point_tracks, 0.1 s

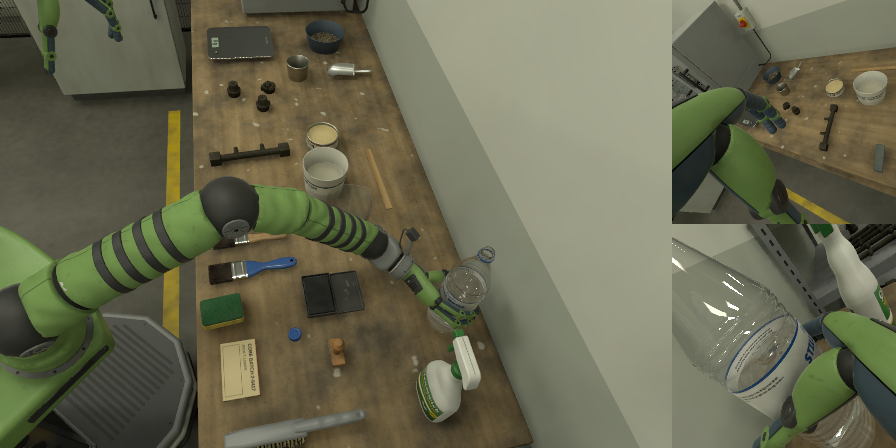R 299 159 1000, 91 17 39, 8 82 -56, 89, tips 15 -14 146, 23 88 144, 6 92 144. L -457 -314 786, -8 57 82, -56 66 -51, 118, tips 15 27 141, 23 -110 144, 6 -110 144. Camera 1002, 8 -57 -82
0: (421.9, 286.2, 0.954)
1: (459.5, 271.3, 1.030)
2: (471.4, 314.5, 0.969)
3: (0.015, -0.014, 0.146)
4: (0.023, 0.088, 0.144)
5: (0.006, 0.092, 0.144)
10: (51.7, -19.2, 0.687)
11: (47.6, 66.9, 0.750)
12: (113.0, 32.2, 0.821)
13: (0.015, 0.027, 0.141)
14: (0.023, -0.110, 0.144)
15: (0.006, -0.110, 0.144)

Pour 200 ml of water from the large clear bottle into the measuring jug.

0: (421.7, 285.8, 0.955)
1: (461.4, 279.0, 1.019)
2: (468.7, 305.1, 0.982)
3: (0.015, 0.016, 0.149)
4: (0.022, 0.068, 0.141)
5: (0.006, 0.081, 0.142)
10: (51.6, -19.2, 0.687)
11: (47.7, 66.9, 0.751)
12: (113.0, 32.2, 0.821)
